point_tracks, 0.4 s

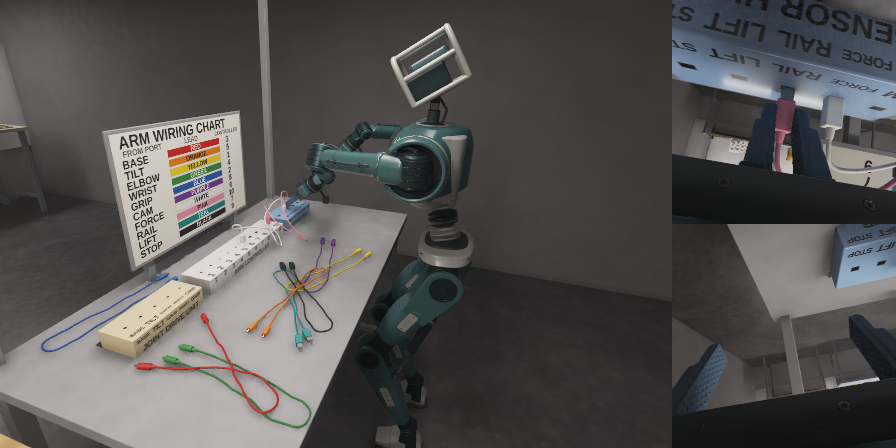R -13 -269 1652, -63 61 47, -31 36 -88, 110. L -193 -94 1540, -74 48 47, -33 36 -87, 15. Base. Camera 598, 3 -92 -39
0: (349.4, 144.7, 1.596)
1: (336.4, 160.6, 1.709)
2: (327.4, 166.8, 1.595)
10: (309.4, 185.8, 1.483)
11: (287.5, 202.1, 1.525)
12: (291.1, 199.5, 1.555)
base: (0.000, 0.000, 0.000)

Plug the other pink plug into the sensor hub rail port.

0: (349.4, 144.7, 1.596)
1: (336.4, 160.7, 1.709)
2: (327.4, 166.9, 1.595)
10: (309.2, 187.8, 1.487)
11: (288.1, 203.3, 1.535)
12: (290.1, 201.9, 1.552)
